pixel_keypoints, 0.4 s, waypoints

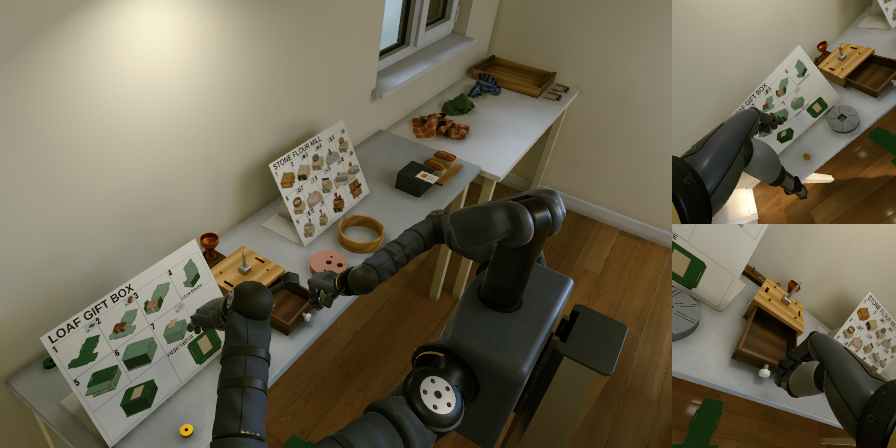R -54 220 1452, -18 72 68, -71 -57 41, 0, tips 15 39 124, 21 51 126, 4 51 125, -12 51 122, -27 53 110. L -211 225 1027, -6 79 61, 70 47 -53, 96, tips 15 12 123, 21 -106 124, 4 -106 125, -13 -107 122, -28 -104 102. Base. Camera 1954, 7 -79 -61

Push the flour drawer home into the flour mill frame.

R491603513485646513479639512t502521492i499488495m501495497r500500500l500501500 L387606499 B500500500
